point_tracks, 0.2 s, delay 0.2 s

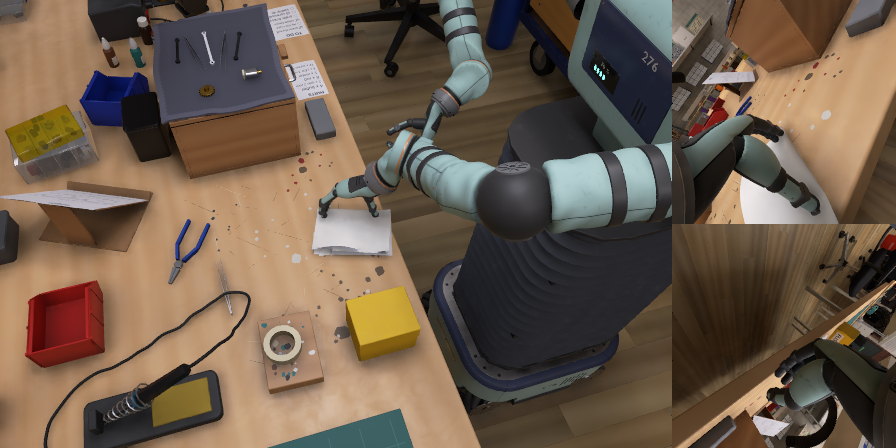R 121 -183 1121, -94 11 32, 4 98 -22, 15, tips 12 26 105, 18 54 105, 3 53 106. L 28 -24 1034, -1 60 80, 100 6 -4, 81, tips 13 10 103, 18 -89 104, 4 -89 105. Camera 1602, -1 -56 -83
0: (448.1, 128.2, 1.083)
1: (391.0, 129.8, 1.124)
2: (392.1, 145.4, 1.117)
3: (0.012, 0.026, 0.105)
4: (0.018, 0.054, 0.105)
5: (0.003, 0.053, 0.106)
10: (350.9, 169.4, 0.938)
11: (374.4, 212.4, 1.032)
12: (323.6, 209.3, 1.036)
13: (0.013, 0.010, 0.103)
14: (0.018, -0.089, 0.104)
15: (0.004, -0.089, 0.105)

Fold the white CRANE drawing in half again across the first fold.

0: (447.4, 128.5, 1.083)
1: (390.4, 130.2, 1.125)
2: (391.5, 145.7, 1.117)
3: (0.013, 0.025, 0.104)
5: (0.003, 0.053, 0.105)
10: (351.6, 165.4, 0.933)
11: (375.3, 210.1, 1.025)
12: (324.4, 207.2, 1.029)
13: (0.013, 0.009, 0.103)
14: (0.018, -0.082, 0.106)
